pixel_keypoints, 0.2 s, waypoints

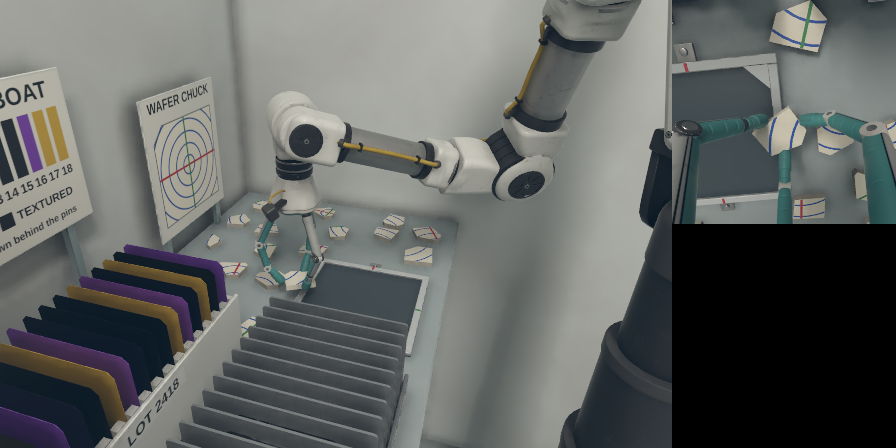R -71 97 865, -2 88 47, -60 -39 70, 42, tips 0 -27 199, 23 13 199, -24 15 199. Base. Camera 1337, 1 -88 -47

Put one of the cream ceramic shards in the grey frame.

R501486514512578525489567499t500512497i484491495m516489494 B500500500
